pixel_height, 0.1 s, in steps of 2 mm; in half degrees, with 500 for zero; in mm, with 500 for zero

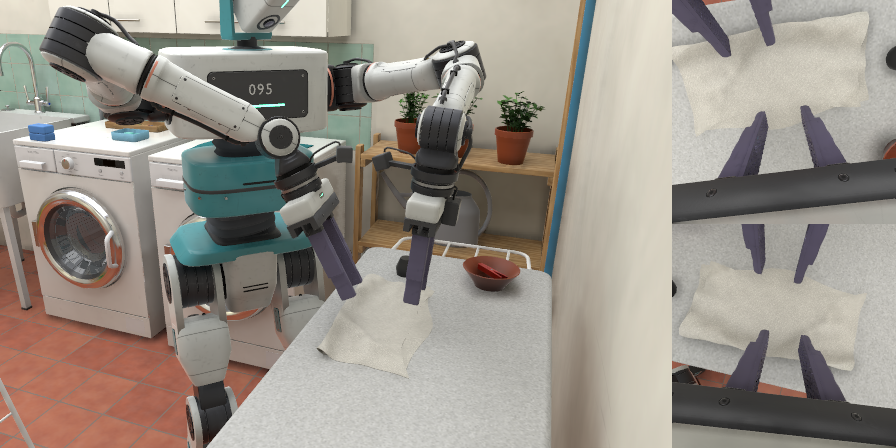R 27 401 811, 44 89 -11, -24 0 -97, 40. L 133 404 804, -8 100 3, 33 0 94, 45. Camera 1345, 0 35 94, 100 -1 0

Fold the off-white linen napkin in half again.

R349281471499500499500 L414291469500489501500
